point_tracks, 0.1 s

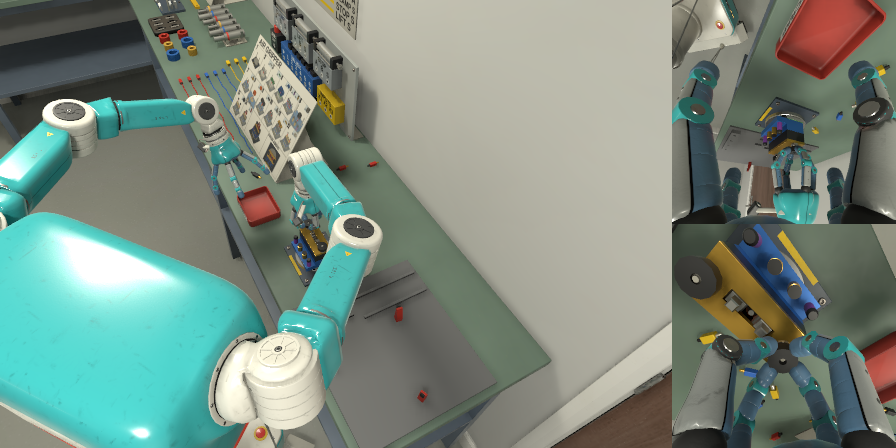R -75 -4 1224, -3 63 78, -52 -67 52, 19, tips 0 -17 122, 16 0 121, 0 16 121, -17 0 121. L -255 -116 1233, 34 76 55, -15 -53 83, 126, tips 0 73 123, 73 0 123, 0 -73 123, -73 0 123. Base. Camera 1057, 3 -63 -77
0: (306.2, 191.0, 1.130)
1: (310.7, 226.4, 1.214)
2: (303.6, 216.6, 1.234)
3: (0.000, -0.017, 0.122)
4: (0.016, 0.000, 0.121)
5: (0.000, 0.016, 0.121)
6: (-0.017, 0.000, 0.121)
10: (219.0, 141.8, 1.167)
11: (240.9, 168.5, 1.294)
12: (239.8, 193.0, 1.172)
13: (0.000, 0.073, 0.123)
14: (0.073, 0.000, 0.123)
15: (0.000, -0.073, 0.123)
16: (-0.073, 0.000, 0.123)
base: (0.000, 0.000, 0.000)

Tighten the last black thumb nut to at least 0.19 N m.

0: (306.3, 191.2, 1.128)
1: (307.1, 225.4, 1.213)
2: (306.8, 218.3, 1.229)
3: (0.000, 0.003, 0.110)
4: (-0.008, 0.000, 0.106)
5: (-0.001, -0.009, 0.105)
6: (0.009, 0.000, 0.104)
10: (218.9, 141.9, 1.166)
11: (240.8, 168.6, 1.292)
12: (239.7, 193.2, 1.170)
